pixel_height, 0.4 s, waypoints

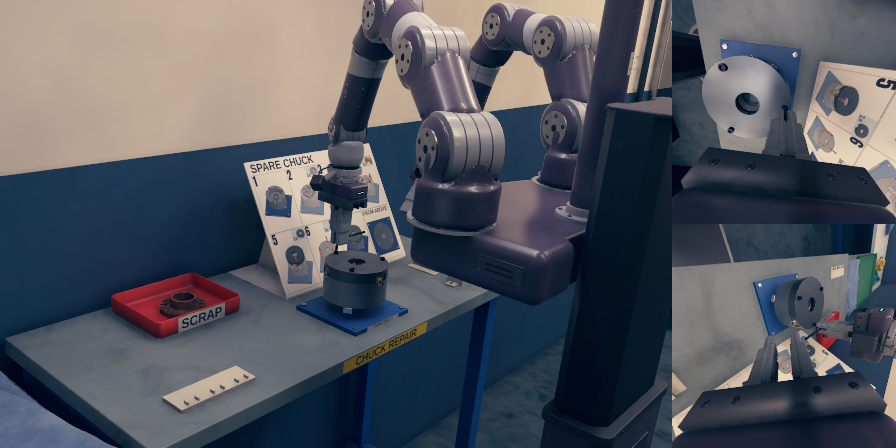R 193 436 1483, -47 71 -53, -48 -71 -52, 21. L 41 473 1391, 0 100 -1, -69 1 72, 4. Base. Camera 616, 2 30 95, 100 -7 0

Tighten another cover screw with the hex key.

R409212181 L339237143500525501496 B501500500
